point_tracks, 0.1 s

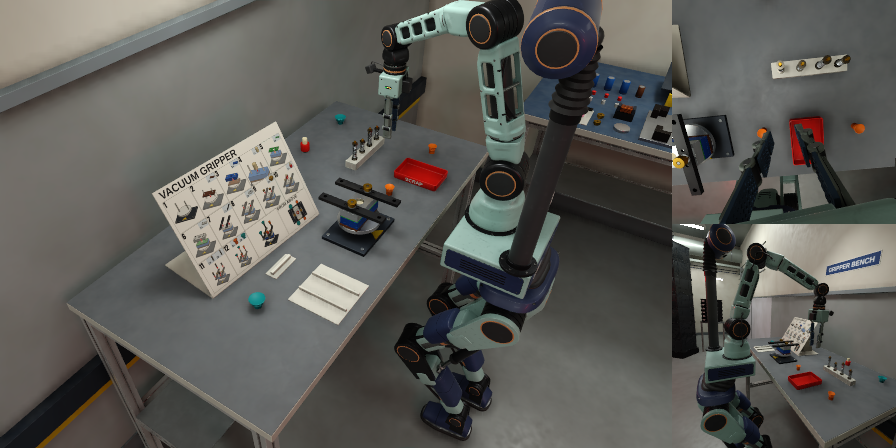R 164 -293 1589, 0 76 65, 39 -60 70, 39. Base. Camera 1857, 0 -76 -65
0: (391.9, 90.1, 1.511)
1: (386.0, 131.2, 1.569)
2: (392.2, 122.1, 1.610)
base: (0.000, 0.000, 0.000)

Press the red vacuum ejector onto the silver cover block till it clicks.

base: (0.007, -0.028, 0.000)
